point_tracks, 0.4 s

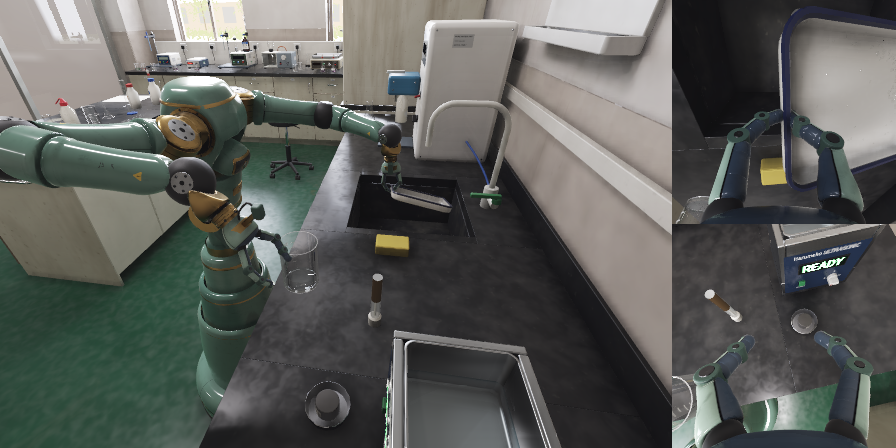R -87 66 482, 66 72 19, -34 52 -78, 47, tips 0 -29 96, 0 29 97. L 175 -106 1019, 12 84 53, 98 0 -21, 0, tips 0 4 95, 0 -4 96. Camera 1378, -1 -84 -55
0: (217.3, 208.3, 0.459)
1: (286.8, 254.0, 0.508)
2: (265.0, 282.6, 0.456)
3: (0.000, -0.029, 0.096)
4: (0.000, 0.029, 0.097)
10: (389.5, 152.6, 0.956)
11: (393.8, 189.0, 1.017)
12: (387.4, 189.2, 1.021)
13: (0.000, 0.004, 0.095)
14: (0.000, -0.004, 0.096)

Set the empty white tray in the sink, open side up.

0: (217.2, 208.3, 0.459)
1: (286.8, 253.9, 0.509)
2: (264.8, 282.6, 0.455)
3: (0.000, -0.030, 0.096)
10: (389.9, 164.8, 0.976)
11: (394.3, 199.8, 1.037)
12: (388.0, 199.9, 1.042)
13: (0.000, -0.022, 0.072)
14: (0.000, 0.031, 0.059)
